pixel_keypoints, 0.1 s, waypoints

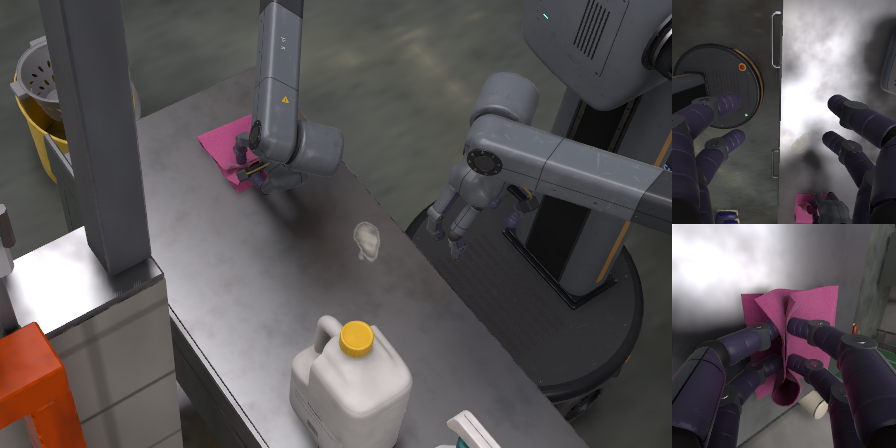R -142 -113 1993, -41 2 91, -41 -90 -17, 1, tips 22 -8 176, 22 12 176, -22 11 177, -22 -10 176. L 216 3 1720, -5 59 80, -81 45 -38, 89, tips 22 54 176, 22 -54 176, -22 -54 176, -22 55 176. Camera 2453, 7 -57 -82

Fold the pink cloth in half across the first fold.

R444395499423414499416391498t500491499i500504499m500506499r500493500 L650428500609525500666477500t500500500i500499500m500500500r500500500
